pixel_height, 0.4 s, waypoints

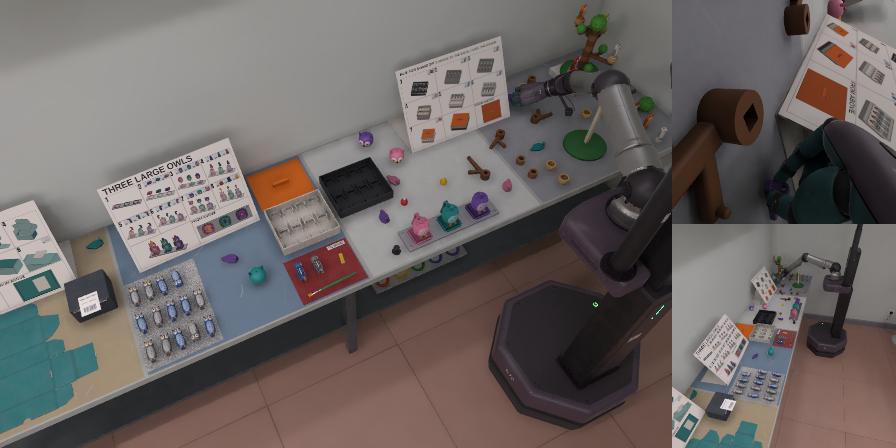R 622 1509 1639, -28 71 65, -92 0 -40, 0, tips 15 35 124, 16 57 125, 6 43 69, -10 40 61, -21 39 55. Base. Camera 1526, -4 81 58, 100 5 0

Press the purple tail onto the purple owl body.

R517093052t501506498i501495498m500500498r499502498l500501499 B500500500
